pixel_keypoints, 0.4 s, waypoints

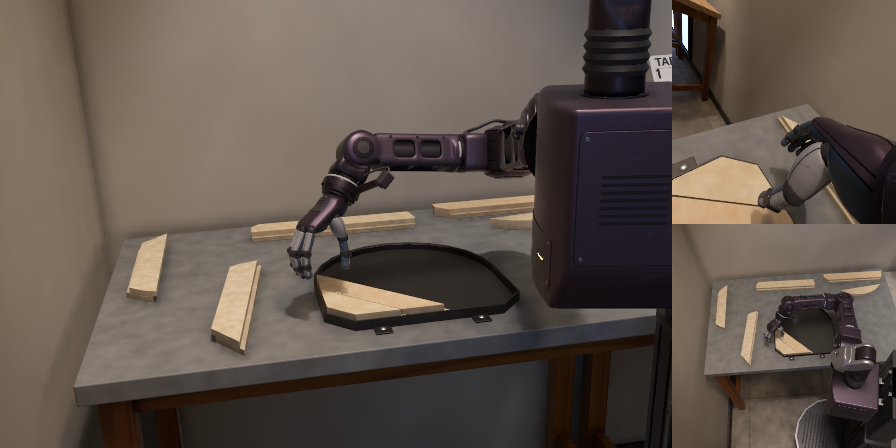R -16 70 1187, 12 99 13, -83 17 -53, 62, tips 13 2 105, 18 76 106, 3 77 106, -11 77 102, -23 75 92. Base. Camera 527, -5 -95 -32

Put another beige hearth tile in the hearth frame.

R423473494460576483408590499t500500500i500500500m500500500r500500500l499503499
